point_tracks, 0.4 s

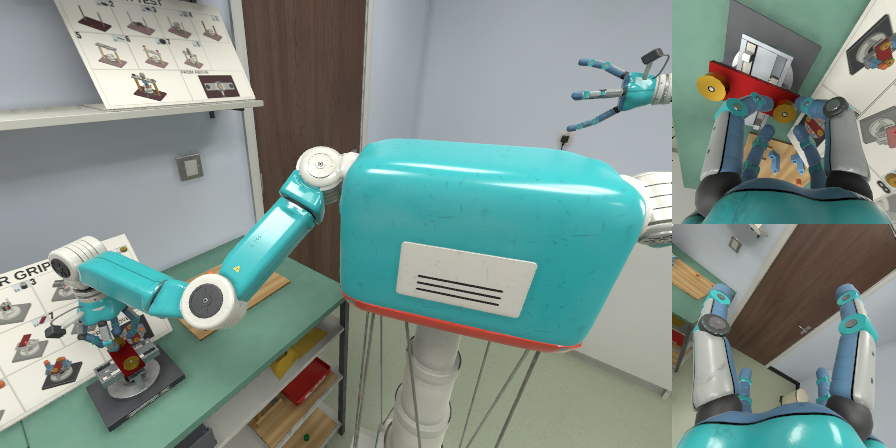R 574 -303 722, -79 -15 59, 60 -28 75, 126, tips 0 -73 123, 72 0 123, 0 72 123, -72 0 123. L -496 257 684, -1 89 45, -87 21 -44, 36, tips 0 25 123, 24 0 123, 0 -25 123, -25 0 123. Base. Camera 668, 1 -89 -45
0: (648.0, 89.7, 0.651)
1: (576.8, 94.1, 0.667)
2: (577.5, 96.1, 0.776)
3: (0.000, -0.073, 0.123)
4: (0.072, 0.000, 0.123)
5: (0.000, 0.072, 0.123)
6: (-0.072, 0.000, 0.123)
10: (95.9, 295.4, 0.630)
11: (99.2, 342.1, 0.672)
12: (129.0, 332.7, 0.696)
13: (0.000, 0.025, 0.123)
14: (0.024, 0.000, 0.123)
15: (0.000, -0.025, 0.123)
16: (-0.025, 0.000, 0.123)
base: (0.000, 0.000, 0.000)

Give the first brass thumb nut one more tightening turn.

0: (648.0, 89.7, 0.651)
1: (576.8, 94.1, 0.667)
2: (577.5, 96.2, 0.776)
10: (97.5, 299.4, 0.634)
11: (100.6, 345.7, 0.676)
12: (130.2, 336.1, 0.700)
13: (0.000, 0.024, 0.123)
16: (-0.025, 0.000, 0.122)
